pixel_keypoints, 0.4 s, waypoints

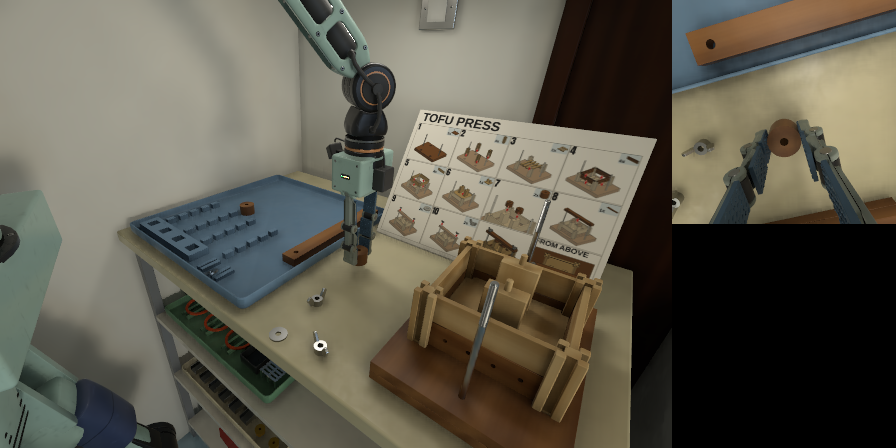R 41 45 622, -2 89 46, 63 -35 70, 34. Base. Camera 382, 2 -89 -46

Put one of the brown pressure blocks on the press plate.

R526426484514526493528513479 B500500500
